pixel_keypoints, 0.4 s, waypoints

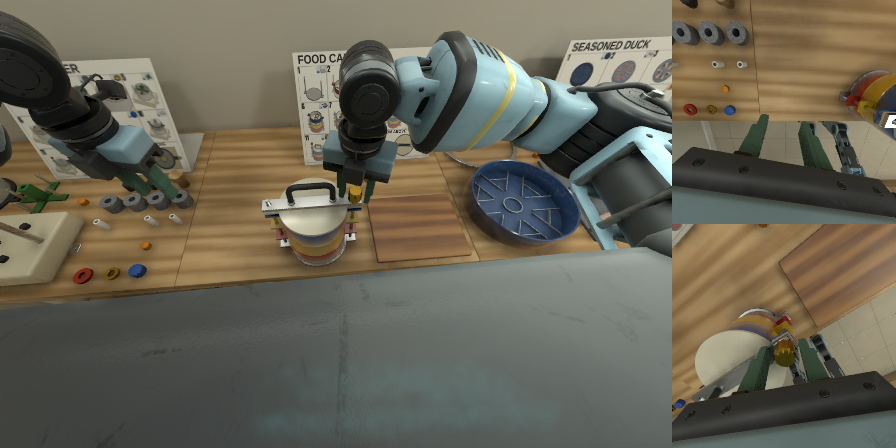R 38 -61 448, 0 50 87, 96 25 -14, 40. L -327 -62 408, 0 50 87, 99 12 -7, 43. Base. Head -6 60. Camera 556, 0 -50 -87

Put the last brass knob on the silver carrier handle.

R523379495505448495531456497 L260365501 E501500
